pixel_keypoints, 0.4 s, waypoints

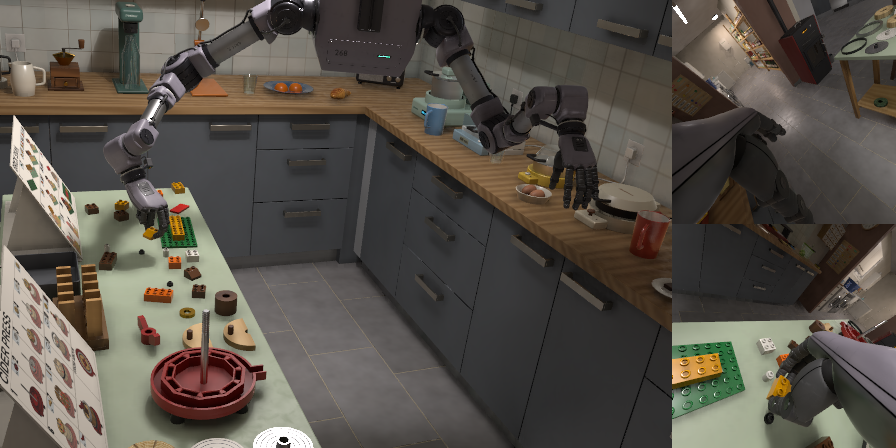R -482 17 1892, -11 91 40, 82 31 -49, 25, tips 16 26 124, 22 66 126, 5 66 125, -12 43 56, -28 41 51. L 527 -70 1669, -10 91 40, -9 -41 91, 96, tips 15 12 123, 26 -105 124, 5 -106 125, -16 -106 122, -40 -102 103. Base. Camera 1730, 10 -91 -40

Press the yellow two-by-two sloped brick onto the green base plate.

R334439518327500512338502523t505540482i498477492m500484493r500500500l500500500 B500500500
